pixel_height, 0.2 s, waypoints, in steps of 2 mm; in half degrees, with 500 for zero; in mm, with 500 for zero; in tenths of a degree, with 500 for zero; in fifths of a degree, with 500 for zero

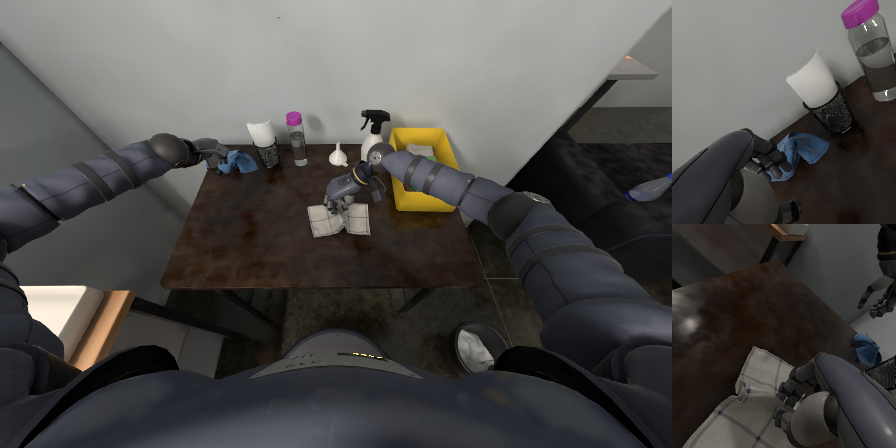R 11 577 420, 0 100 0, -100 0 -7, 0, tips 15 43 121, 21 57 124, 4 59 124, -13 55 122, -27 57 109. L -358 497 531, -2 98 17, 8 18 -98, 32, tips 15 -24 124, 21 -70 126, 4 -70 125, -13 -71 122, -28 -72 109. Base. Head 0 57. Camera 1300, 0 84 54, 100 0 0

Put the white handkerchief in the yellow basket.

R339207369500500500499t501506498i500495498m500498499r500501500l500500500 L221166402500500500501t500500500i500500500m500500500l500500500
